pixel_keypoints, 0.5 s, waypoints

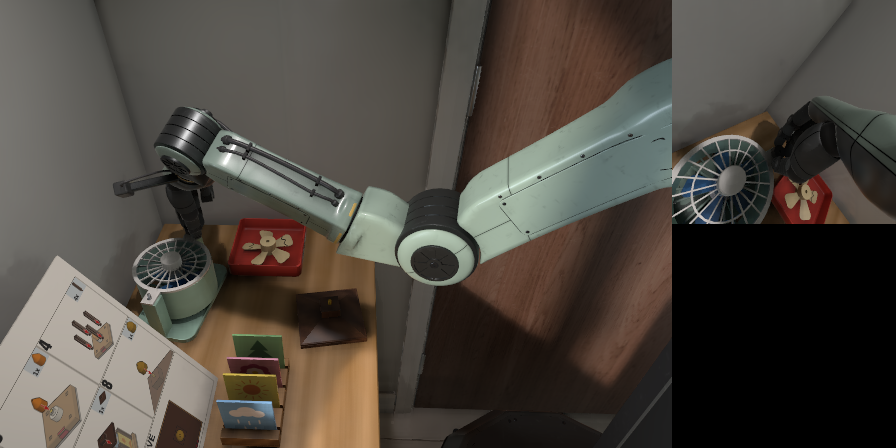R -251 -1 869, 0 76 65, -38 -60 70, 12, tips 19 37 148, 30 71 150, 8 64 149, -13 52 67. Base. Camera 1426, 0 -76 -65

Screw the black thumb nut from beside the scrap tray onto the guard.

R342412500358507498355488502t500497500i500503500m500502500r500500500 B500500500
